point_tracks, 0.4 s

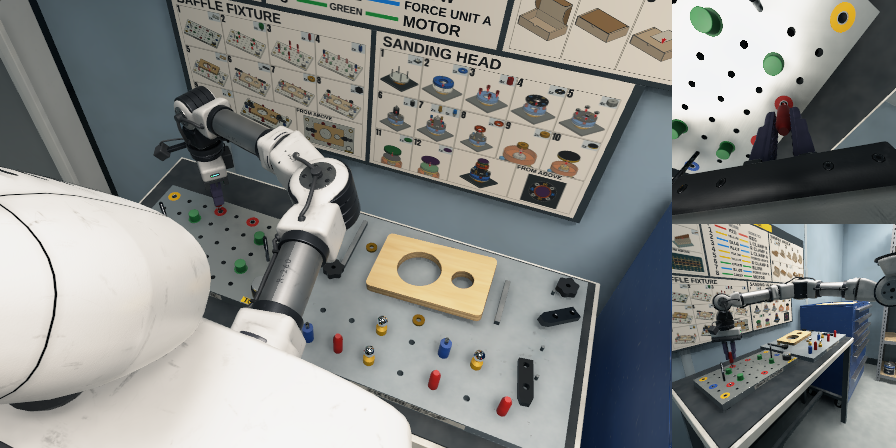R -252 -60 1156, 0 67 74, -37 -68 63, 16. Base. Camera 887, 0 -67 -74
0: (206.1, 151.2, 1.068)
1: (218.1, 200.4, 1.145)
2: (214.1, 189.3, 1.168)
base: (0.000, 0.000, 0.000)

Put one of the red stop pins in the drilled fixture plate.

0: (207.3, 154.3, 1.074)
1: (218.8, 201.6, 1.154)
2: (215.8, 193.4, 1.171)
